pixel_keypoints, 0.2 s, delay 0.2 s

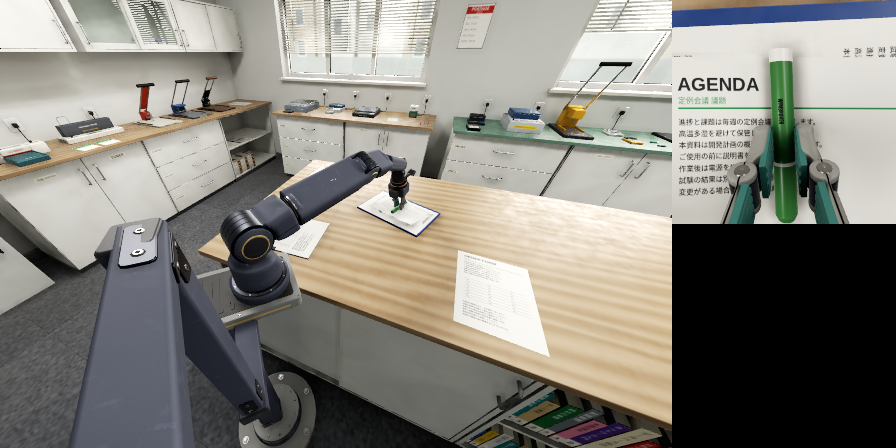R 281 -83 996, 24 59 77, 72 43 -55, 15. Camera 570, 0 -79 -61

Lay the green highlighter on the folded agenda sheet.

R561442500556467505567474495
